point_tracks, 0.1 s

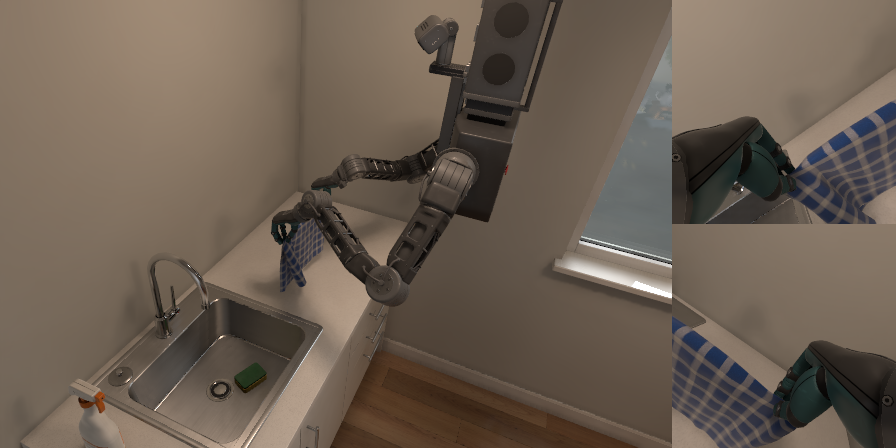R -67 -75 1720, -15 80 58, -90 -35 25, 1, tips 13 33 124, 21 49 125, 5 50 126, -13 47 122. L -175 48 1521, -14 81 57, 90 34 -26, 0, tips 16 -34 125, 22 -49 125, 3 -48 126, -12 -47 122. Base. Camera 2060, 6 -83 -55
0: (321.9, 176.5, 1.650)
1: (320.1, 204.4, 1.717)
2: (315.2, 202.6, 1.722)
3: (0.013, 0.033, 0.124)
4: (0.021, 0.049, 0.125)
5: (0.005, 0.050, 0.126)
6: (-0.013, 0.047, 0.122)
10: (286.4, 207.7, 1.453)
11: (286.2, 238.0, 1.518)
12: (281.0, 236.0, 1.524)
13: (0.016, -0.034, 0.125)
14: (0.022, -0.049, 0.125)
15: (0.003, -0.048, 0.126)
16: (-0.012, -0.047, 0.122)
base: (0.000, 0.000, 0.000)

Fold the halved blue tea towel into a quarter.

0: (321.8, 176.6, 1.652)
1: (320.0, 204.4, 1.719)
2: (315.4, 202.6, 1.724)
3: (0.018, 0.060, 0.113)
4: (0.019, 0.033, 0.118)
5: (0.005, 0.041, 0.121)
6: (-0.013, 0.048, 0.122)
10: (286.3, 207.9, 1.452)
11: (286.1, 238.2, 1.518)
12: (281.0, 236.2, 1.523)
13: (0.018, -0.062, 0.113)
14: (0.019, -0.032, 0.117)
15: (0.005, -0.039, 0.121)
16: (-0.012, -0.048, 0.122)
